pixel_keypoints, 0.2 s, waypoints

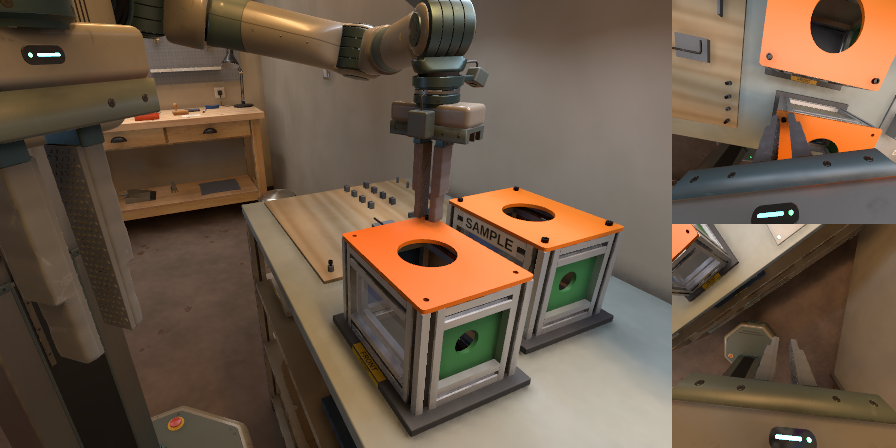R -147 61 239, 3 91 41, -32 40 -86, 20. L 147 -21 612, 3 91 41, 68 28 -68, 17. Base. Camera 422, -3 -91 -41

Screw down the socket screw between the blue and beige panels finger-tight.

R196354500 L596366499603480513579478487 B500500500
